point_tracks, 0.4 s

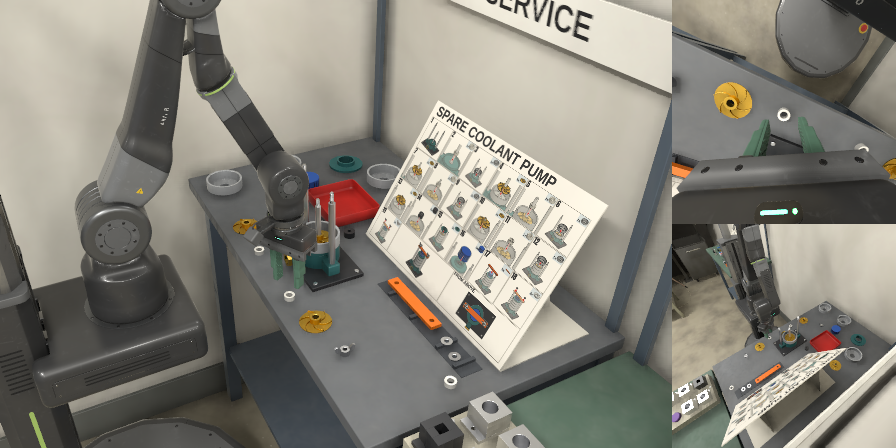R -94 105 1325, 0 84 55, -84 -30 45, 40. Base. Camera 873, 0 -83 -55
0: (285.0, 225.5, 1.259)
1: (299.8, 281.3, 1.311)
2: (275.3, 271.1, 1.338)
base: (0.000, 0.000, 0.000)

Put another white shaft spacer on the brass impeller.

0: (285.1, 227.6, 1.263)
1: (299.8, 283.1, 1.315)
2: (275.4, 272.9, 1.343)
